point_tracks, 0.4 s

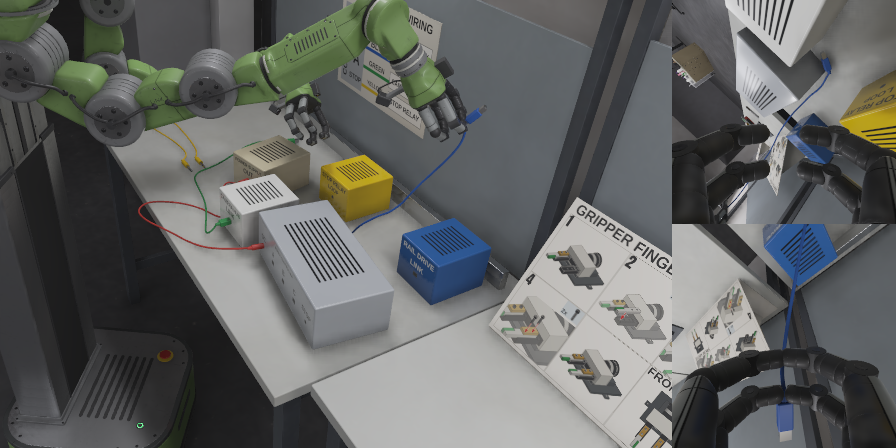R 218 -169 1156, 58 66 47, 13 -65 75, 0, tips 18 -5 130, 18 4 131, -18 8 130, -18 -8 130. L -56 -201 1520, 23 91 -34, 47 20 86, 25, tips 19 20 131, 18 -20 130, -18 -20 131, -18 20 130. Base. Camera 1726, 7 -82 -57
0: (421.0, 78.6, 1.100)
1: (455.5, 132.6, 1.149)
2: (455.3, 126.7, 1.164)
3: (0.018, -0.005, 0.130)
4: (0.018, 0.004, 0.131)
5: (-0.018, 0.008, 0.130)
6: (-0.018, -0.008, 0.130)
10: (300.5, 95.9, 1.561)
11: (316.0, 141.5, 1.539)
12: (306.6, 135.6, 1.501)
13: (0.019, 0.020, 0.131)
14: (0.018, -0.020, 0.130)
15: (-0.018, -0.020, 0.131)
16: (-0.018, 0.020, 0.130)
base: (0.000, 0.000, 0.000)

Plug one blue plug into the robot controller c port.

0: (434.3, 69.7, 1.074)
1: (470.5, 125.1, 1.121)
2: (470.4, 119.1, 1.136)
3: (0.018, 0.011, 0.119)
4: (0.018, -0.022, 0.110)
5: (-0.018, -0.015, 0.112)
6: (-0.018, 0.015, 0.112)
10: (300.5, 95.9, 1.561)
11: (316.0, 141.5, 1.539)
12: (306.6, 135.5, 1.501)
14: (0.018, -0.021, 0.130)
16: (-0.018, 0.019, 0.130)
